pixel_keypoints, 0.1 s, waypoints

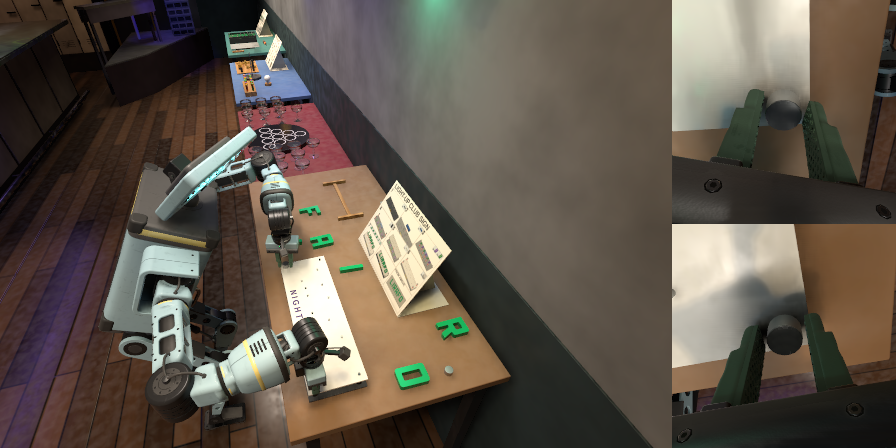R -60 431 995, 1 79 62, 29 59 -76, 31. L -187 147 1360, 1 78 63, -100 -1 3, 31. Base. Camera 1018, -2 -78 -62

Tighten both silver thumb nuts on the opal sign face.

R475698499476727494478744506 L445521500444557500454557500 B500500500
